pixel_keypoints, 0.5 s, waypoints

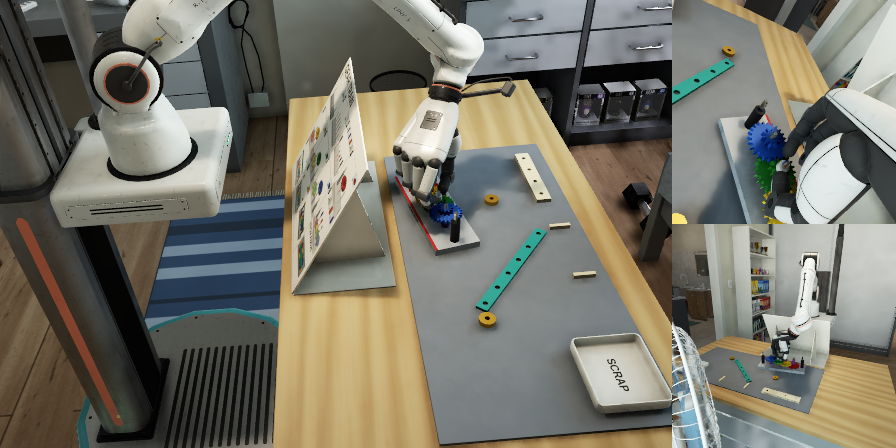R 202 -49 1291, 9 81 57, -54 52 -66, 11, tips 24 44 155, 25 89 157, 9 62 102, -14 58 89, -31 57 80. Base. Camera 842, -7 -78 -63

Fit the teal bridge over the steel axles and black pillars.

R606362471607439472604449474t500501500i500500500m500500503r500499504l501499503
